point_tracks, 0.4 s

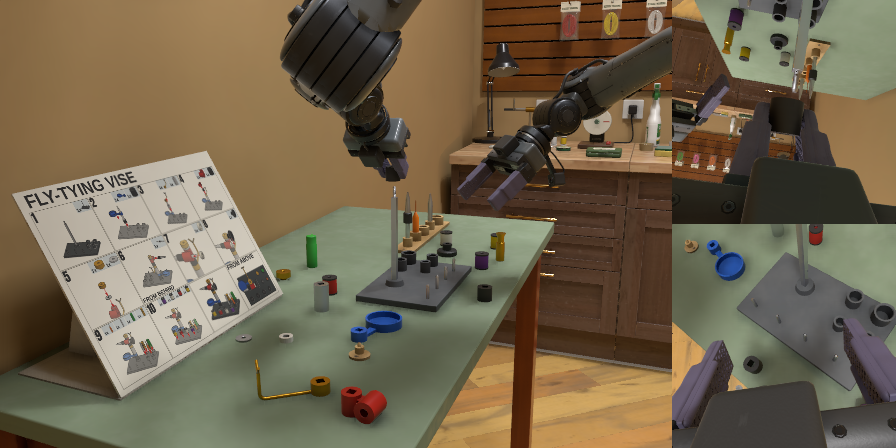R 265 -52 1211, -70 70 -10, -34 -22 91, 94. L 101 -97 1155, 36 44 82, -90 -8 43, 24. Base. Camera 424, -3 -97 -24
0: (523.9, 149.4, 1.223)
1: (497.3, 200.6, 1.159)
2: (463.4, 189.4, 1.263)
10: (371.2, 128.8, 1.056)
11: (380.8, 166.7, 1.164)
12: (404.4, 167.9, 1.145)
base: (0.000, 0.000, 0.000)

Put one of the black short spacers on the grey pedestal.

0: (524.0, 149.5, 1.222)
1: (497.5, 200.6, 1.158)
2: (463.5, 189.5, 1.263)
10: (373.2, 134.2, 1.080)
11: (388.3, 171.2, 1.184)
12: (399.2, 171.8, 1.175)
